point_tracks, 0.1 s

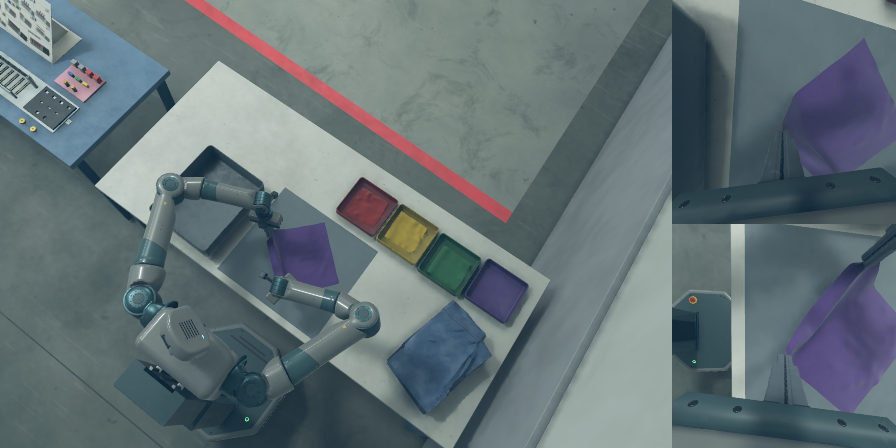R -222 275 2128, -8 17 98, 69 -70 18, 1. L -283 44 2208, 1 49 87, 95 26 -16, 2. Base. Camera 2976, 5 -34 -94
0: (280.6, 288.1, 2.010)
1: (279.5, 291.4, 2.126)
2: (283.1, 287.7, 2.130)
10: (265.5, 219.2, 2.104)
11: (271.3, 233.9, 2.207)
12: (266.6, 232.5, 2.210)
base: (0.000, 0.000, 0.000)

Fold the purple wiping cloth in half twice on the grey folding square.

0: (285.0, 287.7, 1.997)
1: (282.5, 289.6, 2.114)
2: (286.4, 286.6, 2.117)
10: (268.8, 215.8, 2.094)
11: (274.3, 231.5, 2.194)
12: (269.2, 230.7, 2.196)
